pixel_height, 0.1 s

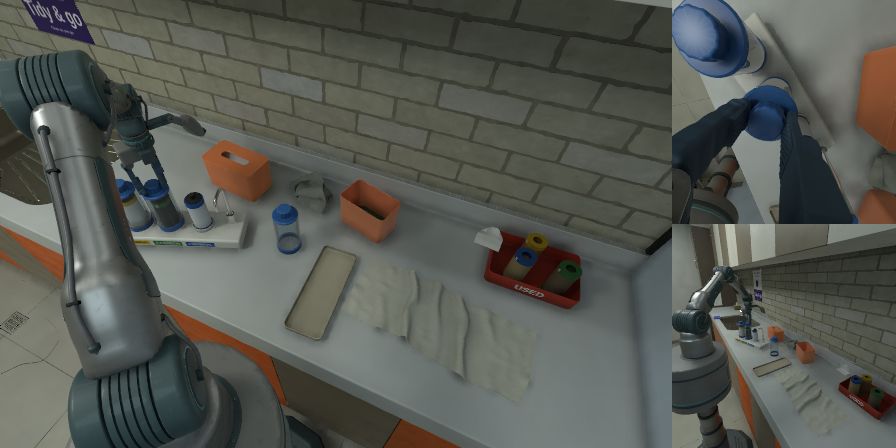R -490 693 741, 0 100 0, 80 0 61, 40. Base. Camera 901, 1 76 65, 100 -1 0

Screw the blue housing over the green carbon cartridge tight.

R159182207500502500490 B500500500
